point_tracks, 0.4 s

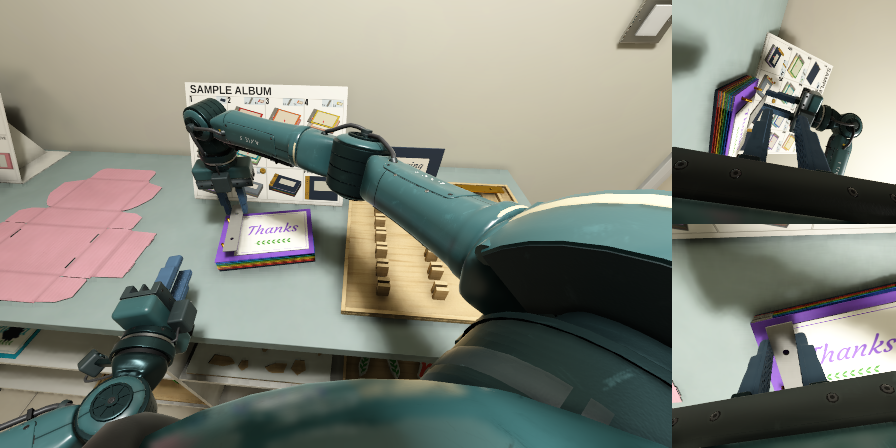R -233 -38 633, 0 72 69, 99 -8 9, 27. L -264 78 456, -14 -62 77, -9 -77 -63, 26. Base. Head -36 44. Camera 487, 0 -72 -70
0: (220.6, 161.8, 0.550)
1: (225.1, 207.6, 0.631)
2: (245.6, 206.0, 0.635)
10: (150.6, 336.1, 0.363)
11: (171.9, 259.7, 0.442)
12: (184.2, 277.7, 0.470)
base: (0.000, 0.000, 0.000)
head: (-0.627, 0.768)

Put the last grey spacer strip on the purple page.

0: (209.6, 163.7, 0.550)
1: (217.9, 209.4, 0.631)
2: (234.9, 208.0, 0.635)
10: (150.6, 336.1, 0.363)
11: (171.9, 259.7, 0.441)
12: (184.2, 277.7, 0.470)
